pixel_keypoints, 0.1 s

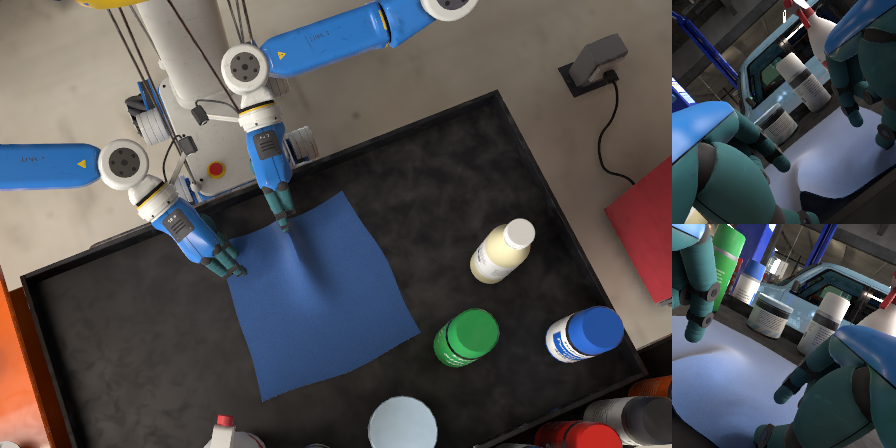R -155 57 1108, 49 44 75, 42 64 -65, 13, tips 15 28 125, 15 67 125, 6 43 75. L -88 -17 1112, 14 73 67, -32 -61 72, 27, tips 15 -18 125, 15 -76 125, 6 -43 74. Base. Camera 2013, 1 -28 -96

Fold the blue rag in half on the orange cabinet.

R349503502395541503404566500t499494501i500500501m500500500 L430406502441481504450511501t500500500i500500501m500500500
